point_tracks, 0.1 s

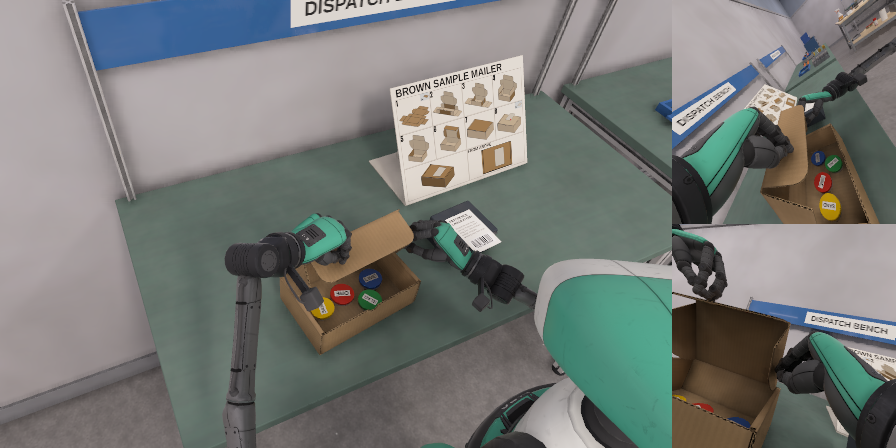R 143 41 1088, -87 4 49, -24 -91 -35, 0, tips 14 46 123, 20 52 126, 5 50 125, -12 51 122, -28 53 109. L 8 61 926, 25 39 89, -68 72 -12, 0, tips 12 -50 121, 20 -46 124, 4 -54 126, -13 -52 122, -28 -53 109. Base. Camera 1834, 7 -67 -74
0: (458.5, 241.3, 1.029)
1: (403.4, 246.6, 1.092)
2: (401.6, 238.1, 1.085)
3: (0.014, 0.046, 0.123)
4: (0.020, 0.052, 0.126)
5: (0.005, 0.050, 0.125)
6: (-0.012, 0.051, 0.122)
7: (-0.028, 0.053, 0.109)
10: (321.2, 232.2, 0.819)
11: (335.5, 260.8, 0.925)
12: (343.1, 252.7, 0.927)
13: (0.012, -0.050, 0.121)
14: (0.020, -0.046, 0.124)
15: (0.004, -0.054, 0.126)
16: (-0.013, -0.052, 0.122)
17: (-0.028, -0.053, 0.109)
base: (0.000, 0.000, 0.000)

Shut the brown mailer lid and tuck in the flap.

0: (458.1, 239.9, 1.029)
1: (403.0, 245.3, 1.092)
2: (401.2, 236.8, 1.085)
3: (0.017, 0.064, 0.114)
4: (0.020, 0.038, 0.120)
5: (0.005, 0.044, 0.122)
10: (319.2, 229.1, 0.822)
11: (333.9, 258.5, 0.927)
12: (341.5, 250.5, 0.929)
13: (0.018, -0.070, 0.111)
14: (0.019, -0.036, 0.119)
15: (0.005, -0.043, 0.121)
16: (-0.013, -0.051, 0.122)
17: (-0.028, -0.053, 0.110)
